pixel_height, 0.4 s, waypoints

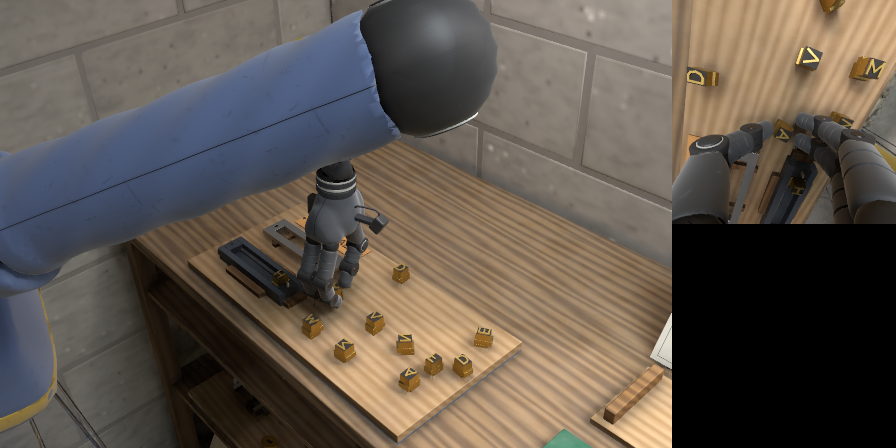R -47 777 953, -6 100 -3, -57 -6 -82, 27, tips 0 -25 176, 15 24 178, -15 25 178. Camera 829, -4 57 82, 100 6 0

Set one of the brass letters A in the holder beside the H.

R336284052500500500489t500507500i500500500m500492500
